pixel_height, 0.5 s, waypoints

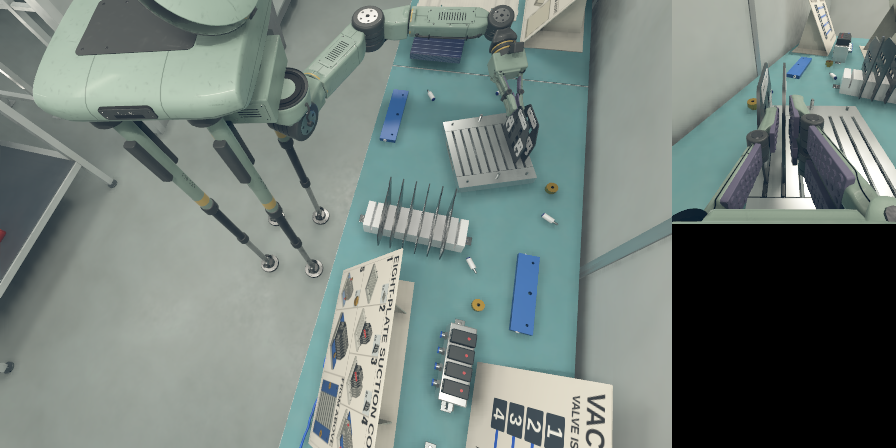R 377 810 657, 9 26 -96, -100 0 -9, 10. Base. Camera 947, -12 91 39, 99 13 0

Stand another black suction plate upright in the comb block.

R519092205514502498500 B500500500
